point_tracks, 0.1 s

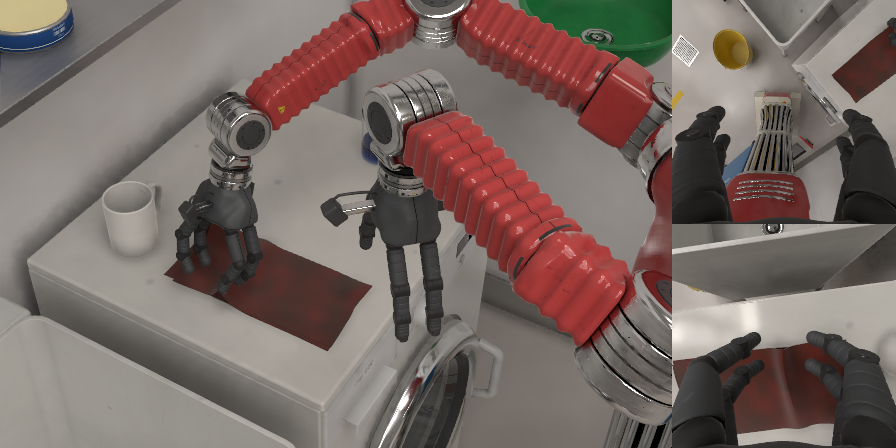R -179 70 1503, -19 87 45, -80 -41 45, 50, tips 18 -33 147, 18 33 146, -18 33 146, -18 -33 147. L 72 65 1168, -1 74 67, -25 -65 72, 126, tips 18 74 147, 18 -74 147, -18 -74 147, -18 74 147. Camera 1973, 1 -74 -67
0: (225.7, 198.5, 1.450)
1: (231.8, 280.8, 1.488)
2: (196.3, 260.5, 1.519)
3: (0.018, -0.033, 0.147)
4: (0.018, 0.033, 0.146)
5: (-0.018, 0.033, 0.146)
6: (-0.018, -0.033, 0.147)
10: (403.1, 200.1, 1.087)
11: (379.9, 237.2, 1.220)
12: (417.0, 325.6, 1.116)
13: (0.018, 0.074, 0.147)
14: (0.018, -0.074, 0.147)
15: (-0.018, -0.074, 0.147)
16: (-0.018, 0.074, 0.147)

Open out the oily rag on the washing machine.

0: (227.1, 201.8, 1.455)
1: (233.1, 283.8, 1.493)
2: (197.6, 263.4, 1.524)
4: (0.018, 0.034, 0.146)
5: (-0.018, 0.034, 0.146)
10: (403.5, 199.9, 1.087)
11: (380.2, 237.0, 1.220)
12: (417.3, 325.4, 1.116)
